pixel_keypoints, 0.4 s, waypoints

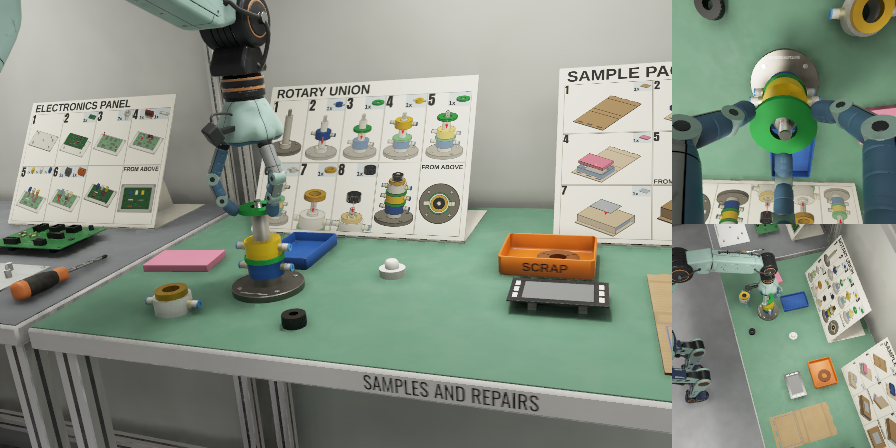R -112 -30 907, 9 96 28, -61 -17 77, 54, tips 0 -36 146, 31 17 146, -30 17 146. Camera 352, -9 -95 -28

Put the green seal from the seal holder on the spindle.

R410349502432477509411468496t500513496i485490494m514491495
